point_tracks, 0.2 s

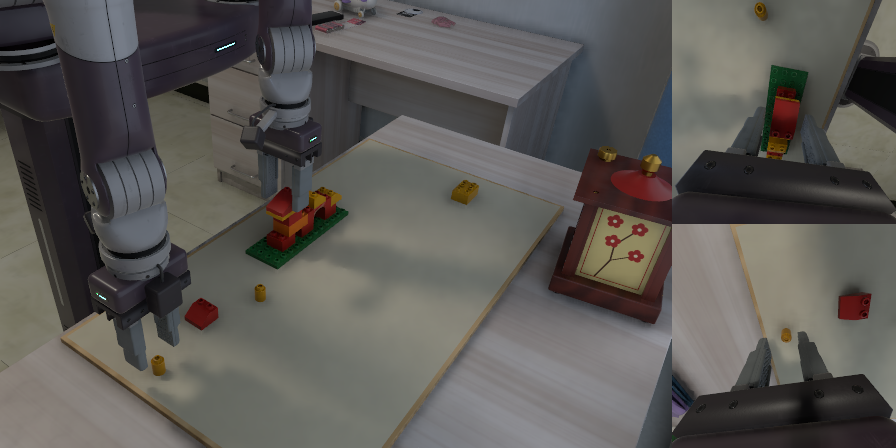R -214 140 705, -5 82 57, 57 -44 69, 37. L -77 -44 905, -5 82 57, -82 -36 45, 49. Base. Camera 583, 5 -82 -57
0: (137.6, 262.8, 0.636)
1: (131.2, 358.2, 0.685)
2: (169.8, 329.7, 0.724)
10: (284.2, 119.7, 0.837)
11: (266.1, 185.8, 0.921)
12: (302.1, 201.4, 0.890)
base: (0.000, 0.000, 0.000)

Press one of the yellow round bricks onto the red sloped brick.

0: (137.6, 262.4, 0.637)
1: (131.1, 357.8, 0.685)
2: (169.7, 329.4, 0.725)
10: (285.2, 105.9, 0.826)
11: (266.7, 173.9, 0.910)
12: (303.2, 189.3, 0.879)
